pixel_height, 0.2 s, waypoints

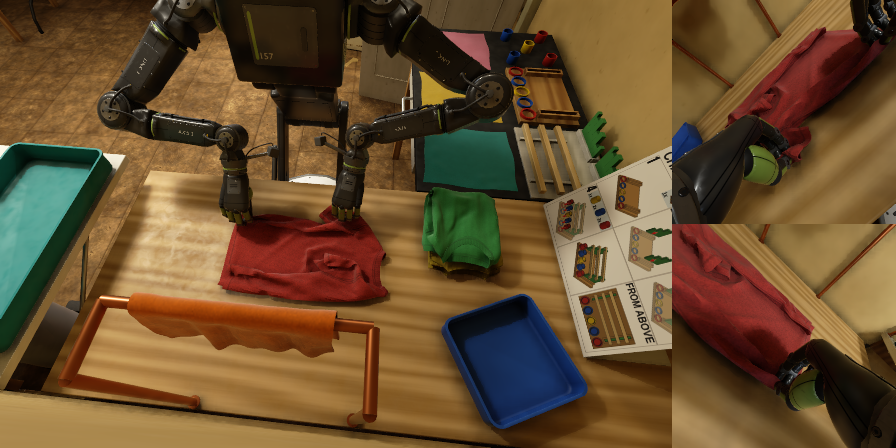R -243 797 505, 0 100 -2, -2 -2 -100, 0, tips 17 41 122, 21 55 124, 5 57 124, -13 53 122, -28 55 110. L 17 797 521, -1 100 0, 29 0 96, 0, tips 16 -46 121, 22 -58 124, 4 -55 123, -13 -54 122, -28 -56 109. Base. Camera 812, 0 86 52, 100 0 0

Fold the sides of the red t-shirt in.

R248216010501500500500t502525488i498485494m500493497r500498500l500498499 L340211012501500500500t503481490i498515494m501505498r500501500l500501500 B500500500
